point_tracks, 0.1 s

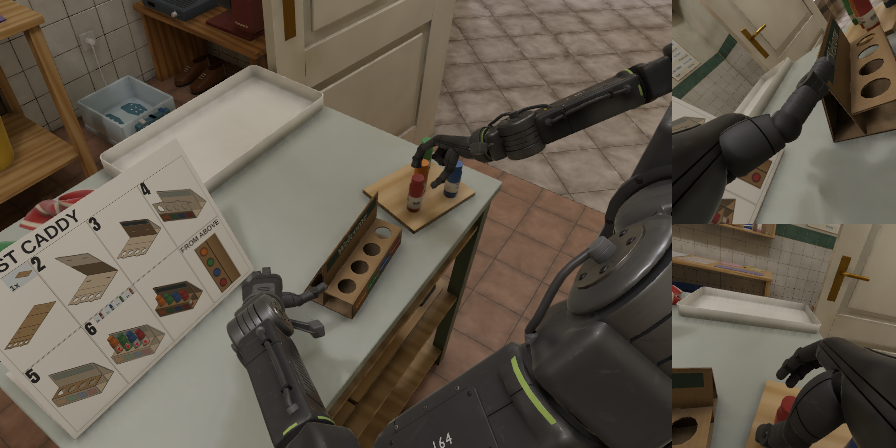R 181 -102 1060, -50 70 51, -48 -72 50, 47, tips 12 10 105, 20 69 105, 5 69 105, -8 34 56, -18 33 50. L -106 143 914, -4 50 87, 11 86 -49, 32, tips 96 -45 40, 22 -87 105, 4 -93 105, -11 -94 101, -28 -77 91. Base. Camera 838, 1 -69 -72
0: (463.0, 124.3, 0.999)
1: (435.1, 183.3, 1.043)
2: (416.2, 161.0, 1.077)
3: (0.012, 0.010, 0.105)
4: (0.020, 0.069, 0.105)
5: (0.005, 0.069, 0.105)
6: (-0.008, 0.034, 0.056)
7: (-0.018, 0.033, 0.050)
10: (268.7, 277.7, 0.810)
11: (274.4, 320.8, 0.901)
12: (272.8, 292.2, 0.927)
13: (0.096, -0.045, 0.040)
14: (0.022, -0.087, 0.105)
15: (0.004, -0.093, 0.105)
16: (-0.011, -0.094, 0.101)
17: (-0.028, -0.077, 0.091)
base: (0.000, 0.000, 0.000)

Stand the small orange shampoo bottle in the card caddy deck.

0: (466.8, 111.4, 1.035)
1: (439.3, 169.3, 1.074)
2: (421.5, 148.8, 1.112)
3: (0.013, 0.009, 0.105)
6: (-0.008, 0.034, 0.055)
10: (268.6, 277.6, 0.810)
11: (274.4, 320.7, 0.901)
12: (272.8, 292.2, 0.927)
13: (0.095, -0.045, 0.039)
16: (-0.010, -0.094, 0.101)
17: (-0.028, -0.078, 0.091)
